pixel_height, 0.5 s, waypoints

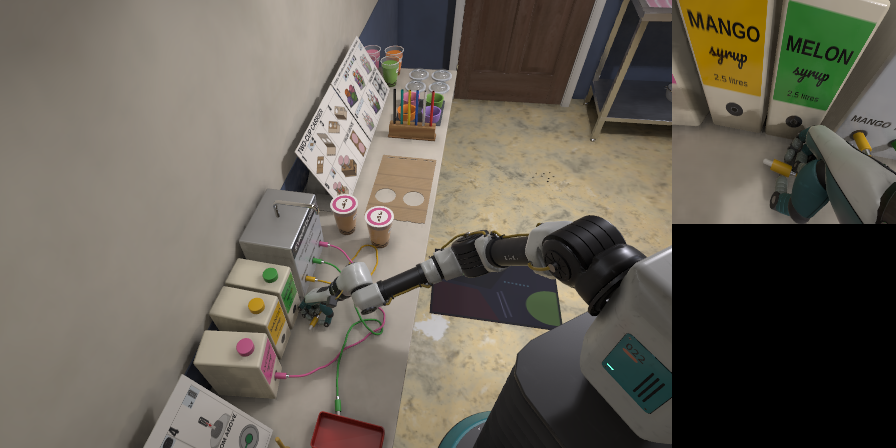R -172 1102 617, -19 91 -36, -88 0 47, 12, tips 17 28 106, 17 66 108, 6 44 74, -10 40 66, -21 39 59. Base. Camera 1099, -7 74 67, 100 10 0

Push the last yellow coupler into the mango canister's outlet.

R314322000500500500494t501505499i501491498m500500499r500499500l500499500 B500500500
